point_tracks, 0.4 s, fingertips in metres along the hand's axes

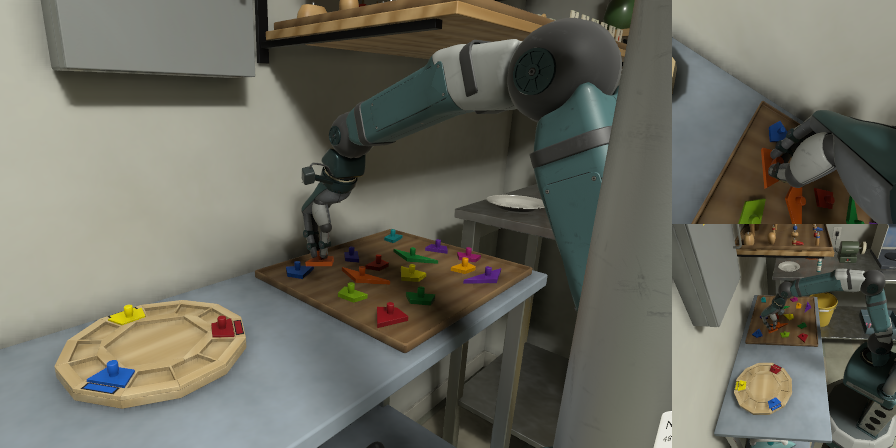R -31 50 842, 6 99 12, -51 -7 86, 6, tips 15 34 124, 24 54 126, 7 55 125. Base. Camera 367, 1 -96 -28
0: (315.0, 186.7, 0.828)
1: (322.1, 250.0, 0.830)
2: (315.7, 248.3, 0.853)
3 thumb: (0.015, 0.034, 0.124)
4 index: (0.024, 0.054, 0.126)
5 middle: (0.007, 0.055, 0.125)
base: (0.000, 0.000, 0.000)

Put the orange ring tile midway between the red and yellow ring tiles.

0: (264.4, 199.3, 0.758)
1: (297.2, 257.4, 0.789)
2: (288.0, 259.6, 0.797)
3 thumb: (0.015, 0.037, 0.123)
4 index: (0.024, 0.052, 0.125)
5 middle: (0.007, 0.053, 0.124)
